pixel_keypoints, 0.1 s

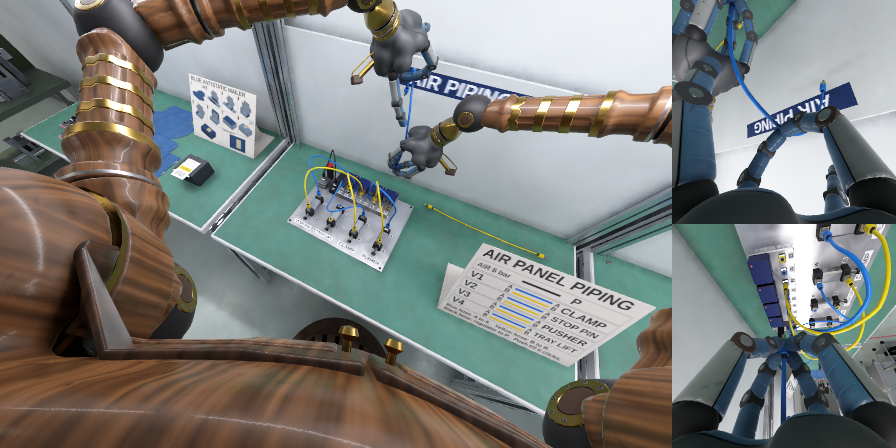R 210 -203 790, -40 20 90, -92 -4 -40, 9, tips 0 -15 178, 15 0 178, 1 14 178, -14 -1 178. L 210 -392 616, 58 7 81, -78 -23 58, 0, tips 0 7 164, 116 0 177, -1 -10 164, -129 0 171. Base. Camera 872, 0 -50 -86

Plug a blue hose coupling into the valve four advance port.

R579395535560419529555418536t500517489i476496485m499477486r523502486 L551259572568299551574298550t500481482i500500500m501529472r500500500 B500500500
